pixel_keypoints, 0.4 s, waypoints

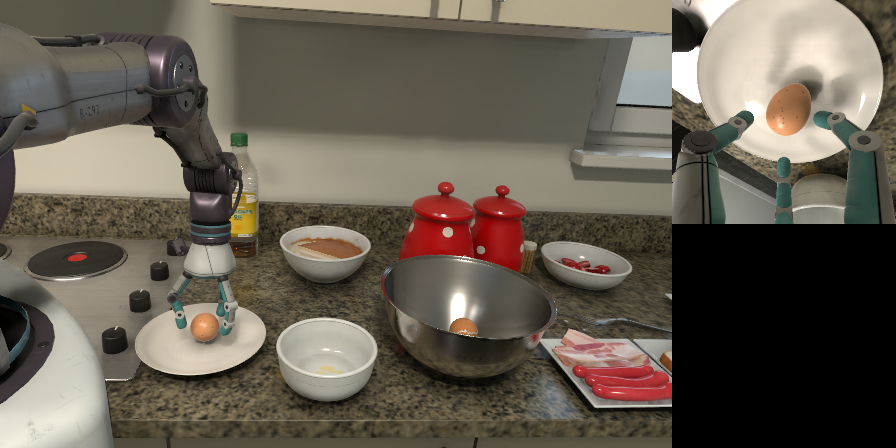R -197 148 741, -7 98 21, 95 0 32, 66, tips 0 -40 124, 34 20 123, -34 19 123. Camera 458, 6 -94 -35

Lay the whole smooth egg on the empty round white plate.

R373459466341578465402574468t500500500i499500500m500500500
